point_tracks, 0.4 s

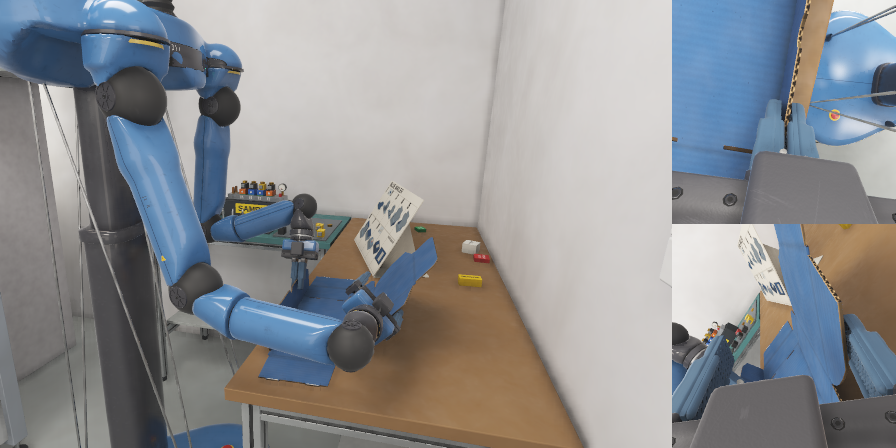R 93 154 852, 31 -18 93, 65 75 -7, 94. L -106 168 1121, -7 98 -19, -99 -4 16, 6. Base. Camera 507, 3 -97 -25
0: (365.4, 319.0, 0.740)
1: (361.4, 275.3, 0.856)
2: (397.1, 316.8, 0.848)
10: (300.2, 241.0, 1.144)
11: (291.9, 283.6, 1.123)
12: (301.2, 284.2, 1.119)
base: (0.000, 0.000, 0.000)

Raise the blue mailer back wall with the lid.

0: (365.6, 319.1, 0.741)
1: (361.6, 275.6, 0.857)
2: (397.2, 317.1, 0.848)
10: (300.2, 240.8, 1.144)
11: (285.0, 282.9, 1.126)
12: (308.4, 284.4, 1.116)
